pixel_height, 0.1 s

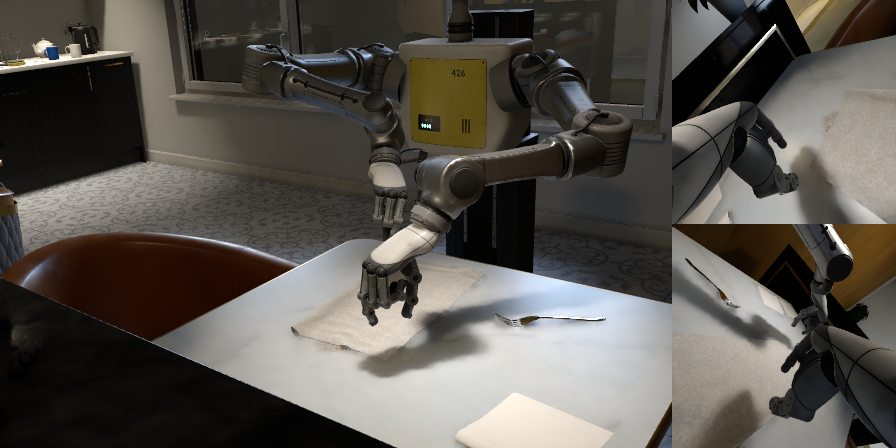R 78 484 1294, -16 96 -22, 9 -20 -97, 25, tips 14 23 134, 17 80 136, 7 47 80, -11 43 72. L 55 502 994, -2 100 -5, 91 4 41, 25, tips 14 -22 134, 16 -80 136, 7 -47 80, -11 -44 71. Camera 588, -2 33 94, 100 6 0

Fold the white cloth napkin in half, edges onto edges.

R376240104498484509499t500500500i500499499m500500500r500500500 L389311086498516500501t500500500i499500500m500500500r500500500
